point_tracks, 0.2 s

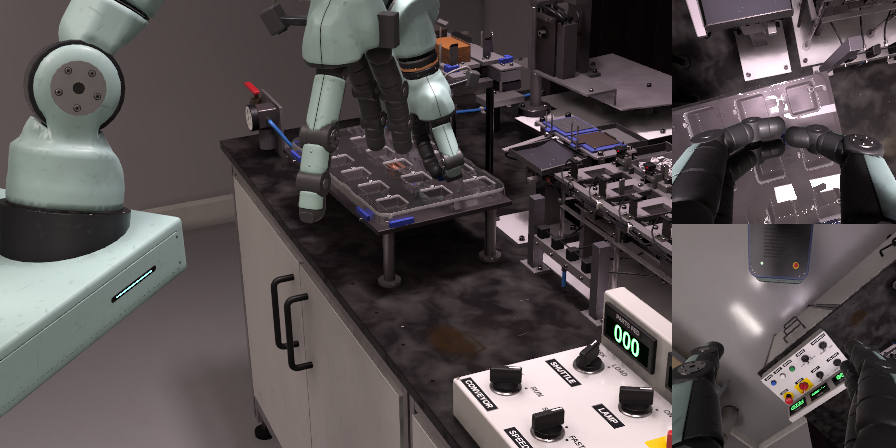R 17 -58 1053, 5 91 42, 42 -40 81, 152, tips 0 -92 177, 15 90 178, -15 90 178. L 178 -78 1712, 27 87 42, 20 37 -91, 0, tips 0 13 158, 15 -8 159, -15 -10 160. Camera 682, -5 -91 -42
0: (347.1, 43.9, 1.003)
1: (313.5, 197.0, 0.983)
2: (386.4, 134.5, 1.123)
3: (0.000, -0.092, 0.177)
4: (0.015, 0.090, 0.178)
5: (-0.015, 0.090, 0.178)
10: (429.0, 104.9, 1.662)
11: (448.8, 175.9, 1.703)
12: (445.1, 171.8, 1.721)
13: (0.000, 0.013, 0.158)
14: (0.015, -0.008, 0.159)
15: (-0.015, -0.010, 0.160)

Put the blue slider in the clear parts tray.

0: (347.4, 43.8, 1.003)
1: (313.8, 197.0, 0.983)
2: (386.7, 134.5, 1.123)
10: (429.1, 105.2, 1.662)
11: (449.1, 176.3, 1.702)
12: (445.0, 171.8, 1.722)
14: (0.015, -0.009, 0.159)
15: (-0.015, -0.012, 0.160)
